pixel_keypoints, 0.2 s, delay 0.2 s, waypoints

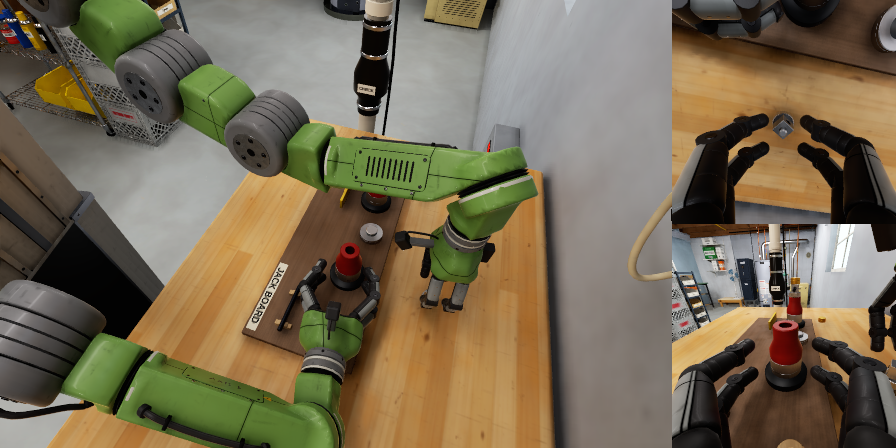R 14 92 587, 19 -65 74, 98 16 -11, 63, tips 19 -40 147, 18 39 147, -18 39 146, -18 -39 146. L 173 108 587, -2 61 79, 16 -78 61, 34, tips 18 25 146, 18 -25 146, -18 -25 146, -18 25 146. Base. Camera 589, 2 -61 -79

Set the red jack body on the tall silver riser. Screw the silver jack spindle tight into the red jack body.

R497647539489555533531567534t500501500i500500500m500500500r500500500 L613552544595586534594623542t500499500i500501500m500501500r500499500 B500500500
